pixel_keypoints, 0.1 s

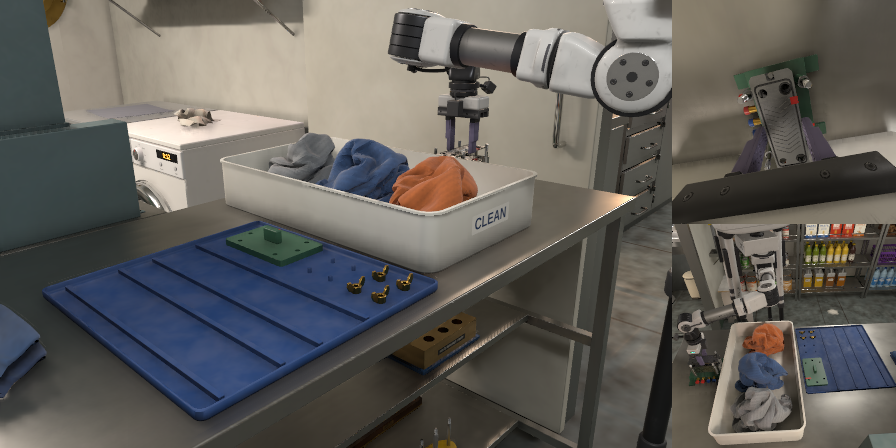R 301 -186 1386, 3 94 33, 72 21 -66, 49. Base. Camera 403, -3 -94 -33

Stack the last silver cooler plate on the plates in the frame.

R626318504613390501634395506 B500500500
